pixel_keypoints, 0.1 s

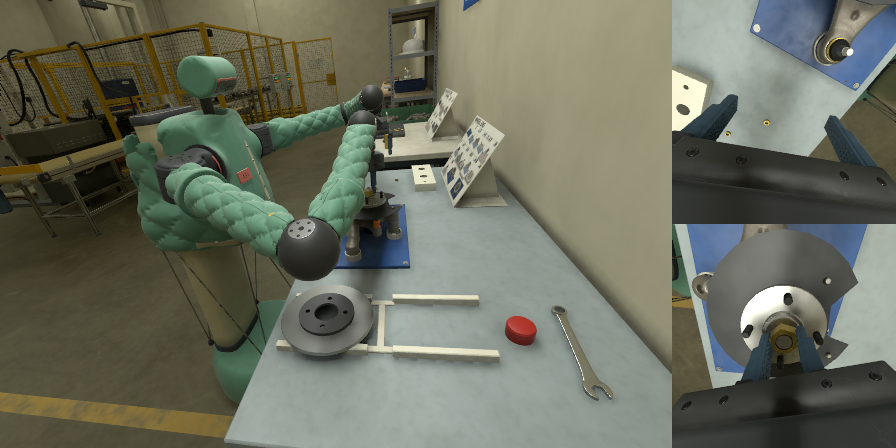R 105 -112 1006, 12 88 46, 98 -19 10, 30. L 156 -281 1212, 12 88 46, -99 14 -1, 110. Base. Camera 535, -12 -88 -45

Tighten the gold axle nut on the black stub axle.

R528395500521451499540446501 L536347500522397500554390500 B500500500
